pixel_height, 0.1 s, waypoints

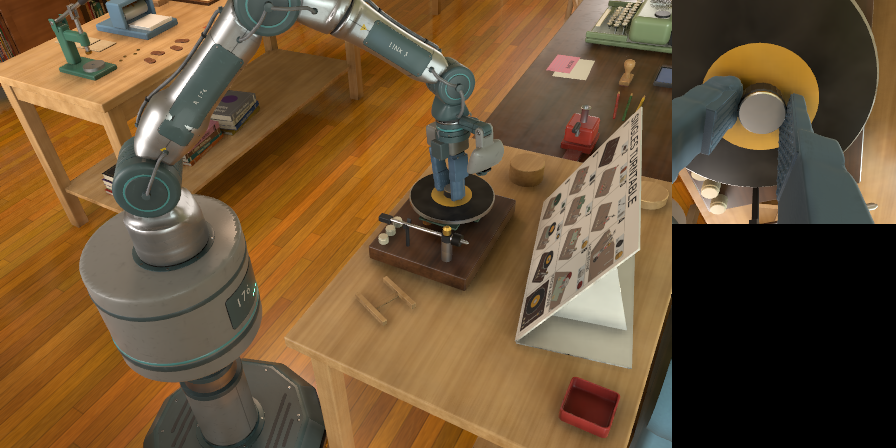R 176 771 1010, 6 99 -10, 53 -12 -84, 31. Base. Camera 876, -7 63 77, 99 10 0

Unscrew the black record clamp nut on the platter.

R458188106500417499490 B500500500
